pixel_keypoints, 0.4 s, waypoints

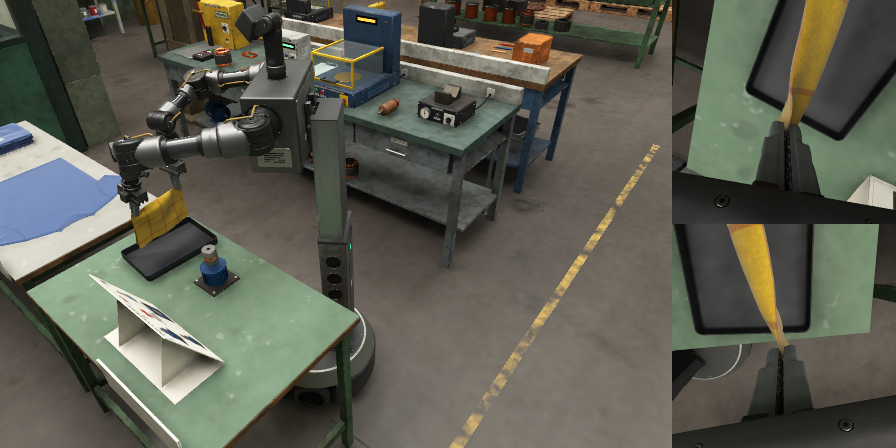R -660 -156 2015, -1 81 59, -85 -32 42, 3. L -770 -43 1872, -16 76 63, 84 44 -32, 3. Base. Camera 1289, -4 -80 -60

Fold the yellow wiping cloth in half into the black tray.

R332412508341452506337447511 L291450519293488519289480522 B500500500
